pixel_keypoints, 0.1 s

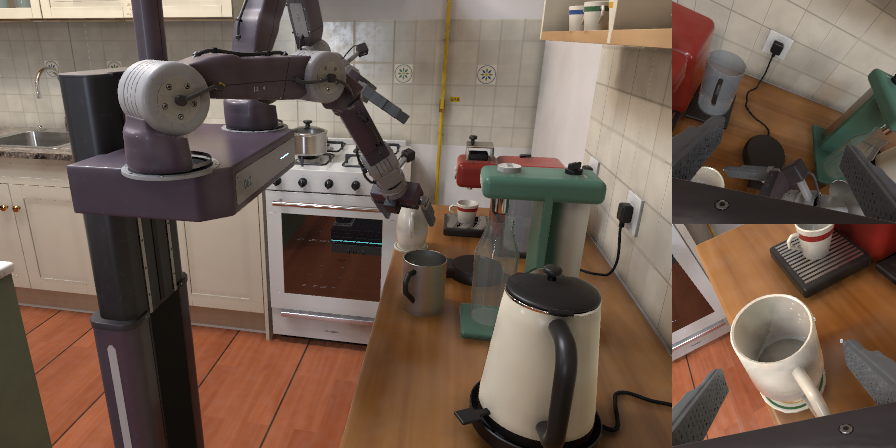R 187 -19 1334, 36 45 82, 87 17 -47, 110. L 150 -260 1239, 78 60 -18, -28 8 -96, 110. Camera 535, 0 -94 -34

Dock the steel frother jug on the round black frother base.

R555443463544473468594488462 L522294499557331500566341500
